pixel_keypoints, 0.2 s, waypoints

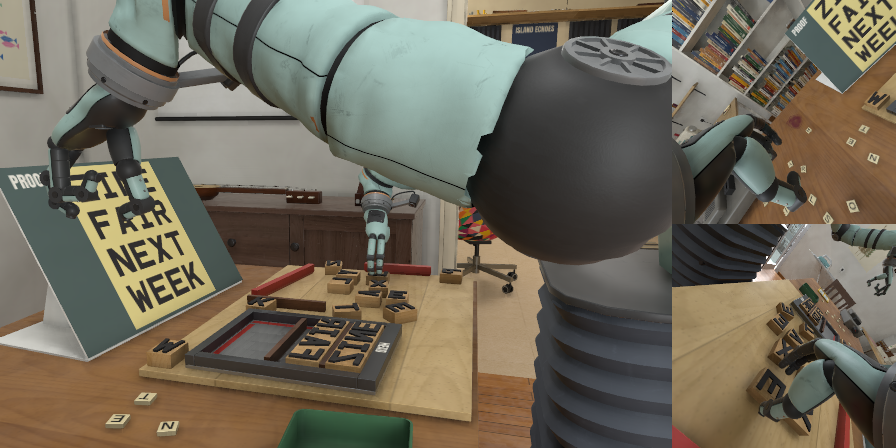R 87 86 1045, 1 99 17, -22 17 -96, 50, tips 12 8 105, 18 70 106, 3 70 106. L -197 -2 428, 0 99 17, 96 5 -28, 27, tips 13 -12 90, 13 -67 92, 5 -37 62. Base. Camera 313, 0 -99 -17

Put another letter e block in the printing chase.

R542482503544561506539576500t500500500i500500500m500499499 L252273500290497499239493502t500500500i500500500m500499500 B500500500
